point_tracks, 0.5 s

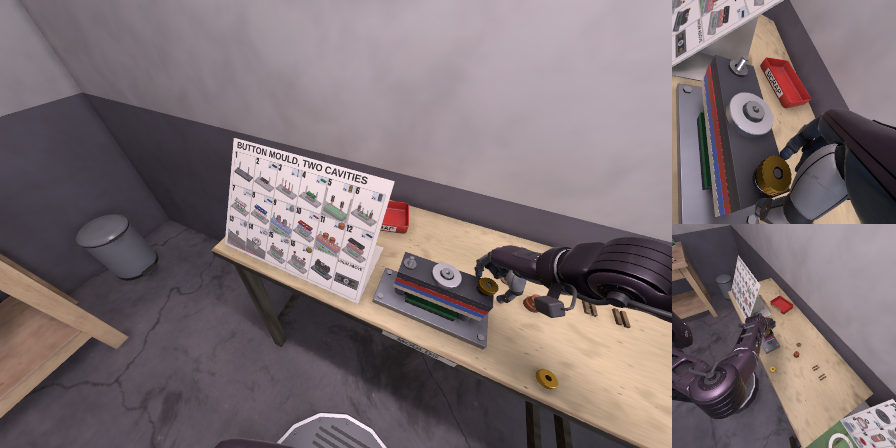R 288 114 461, 0 69 72, -31 -68 66, 27, tips 12 11 104, 13 66 106, 5 37 62, -9 34 55, -18 32 50. Base. Camera 564, 0 -69 -72
0: (524.2, 242.9, 0.375)
1: (498.6, 294.7, 0.446)
2: (480.2, 273.3, 0.477)
3: (0.012, 0.011, 0.104)
4: (0.013, 0.066, 0.106)
5: (0.005, 0.037, 0.062)
6: (-0.009, 0.034, 0.055)
7: (-0.018, 0.032, 0.050)
base: (0.000, 0.000, 0.000)

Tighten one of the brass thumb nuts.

0: (524.2, 243.1, 0.375)
1: (496.3, 292.3, 0.449)
2: (482.3, 276.0, 0.473)
3: (0.012, 0.019, 0.104)
4: (0.013, 0.057, 0.106)
6: (-0.008, 0.034, 0.054)
7: (-0.017, 0.033, 0.050)
